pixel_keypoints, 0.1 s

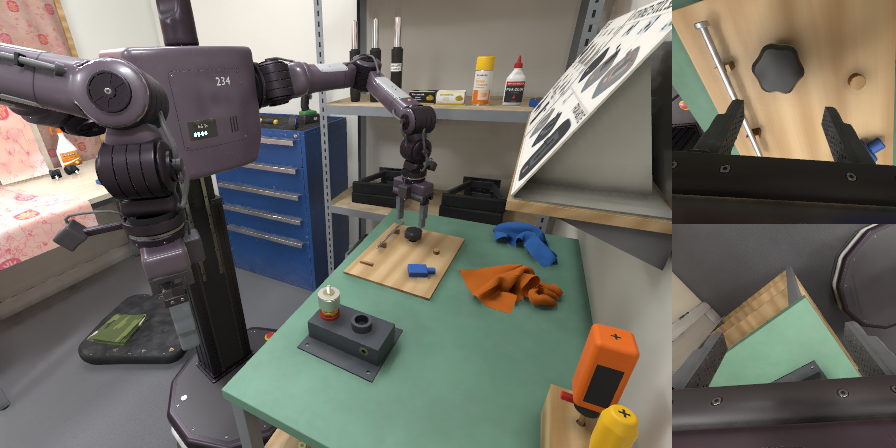R -216 123 482, 3 90 44, -50 -36 79, 110. L 222 -15 1019, 3 90 44, 61 33 -72, 73. Camera 534, -4 -90 -44

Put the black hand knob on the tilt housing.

R324517500 L578439529587502529565487527
